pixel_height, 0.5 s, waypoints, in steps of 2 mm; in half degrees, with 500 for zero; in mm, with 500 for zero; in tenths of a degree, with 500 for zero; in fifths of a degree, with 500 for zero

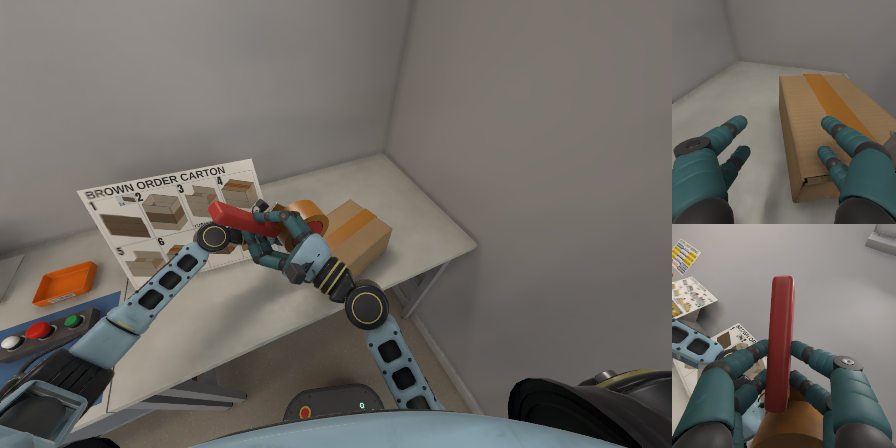R -130 298 251, -81 -26 53, 56 -63 54, 15, tips 19 -19 131, 19 11 128, -19 11 129, -19 -20 132. L -114 495 417, 75 40 53, 58 -3 -81, 76, tips 19 46 131, 19 -46 131, -19 -46 131, -19 47 131. Base. Head -6 50. Camera 1485, 0 77 64, 100 0 0

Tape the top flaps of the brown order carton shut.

R318176606475501527485t499533481i500463475m500464474r500550459 L294219502502501503501t500500500i500500500m500501501r500498501 B500500500 E505497
